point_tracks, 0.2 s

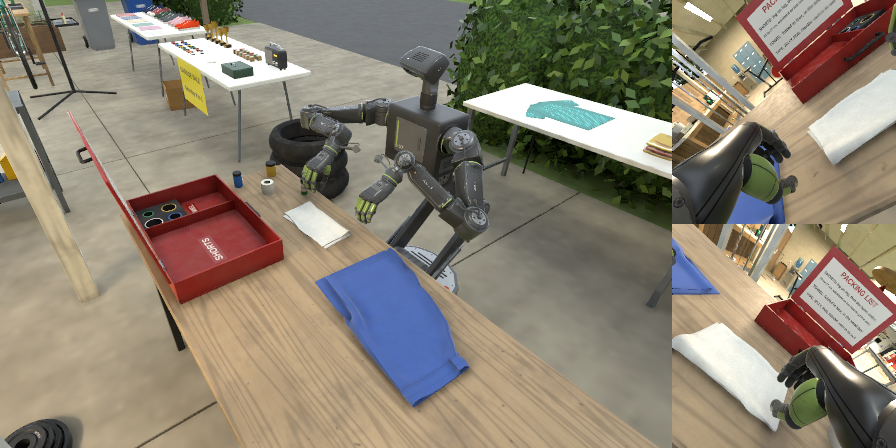R -71 -136 1543, -15 88 44, -68 23 -70, 26, tips 15 26 124, 21 67 126, 4 67 125, -13 68 121, -27 70 109. L 100 -25 1389, -17 87 47, 79 -16 59, 26, tips 15 -26 125, 21 -67 126, 5 -68 125, -13 -68 122, -28 -70 109. Base. Camera 890, 0 -81 -58
0: (320.5, 156.5, 1.490)
1: (320.5, 185.9, 1.559)
2: (311.8, 188.0, 1.527)
3: (0.015, 0.026, 0.124)
4: (0.021, 0.067, 0.126)
5: (0.004, 0.067, 0.125)
6: (-0.013, 0.068, 0.121)
7: (-0.027, 0.070, 0.109)
10: (372.0, 183.3, 1.332)
11: (369.5, 214.5, 1.402)
12: (359.3, 216.6, 1.375)
13: (0.015, -0.026, 0.125)
14: (0.021, -0.067, 0.126)
15: (0.005, -0.068, 0.125)
16: (-0.013, -0.068, 0.122)
17: (-0.028, -0.070, 0.109)
base: (0.000, 0.000, 0.000)

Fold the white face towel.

0: (320.4, 156.7, 1.491)
1: (320.3, 186.1, 1.560)
2: (311.7, 188.2, 1.528)
7: (-0.027, 0.069, 0.109)
10: (371.8, 183.5, 1.333)
11: (369.3, 214.7, 1.403)
12: (359.1, 216.8, 1.376)
15: (0.004, -0.067, 0.125)
